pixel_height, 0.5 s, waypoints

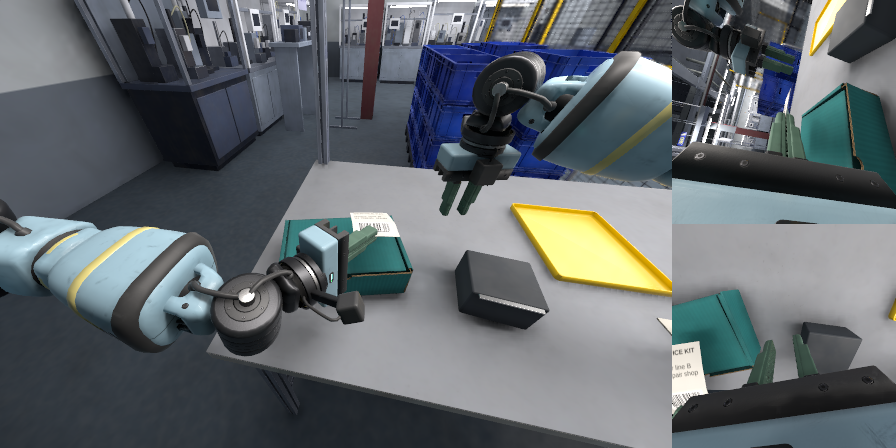R 232 267 351, 0 100 0, 100 0 6, 26. L 53 258 265, 71 9 69, -1 99 -12, 0. Base. Head 0 41. Camera 432, 0 66 75, 100 0 0

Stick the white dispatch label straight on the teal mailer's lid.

R453206167 L336229173504492499499 B500500500
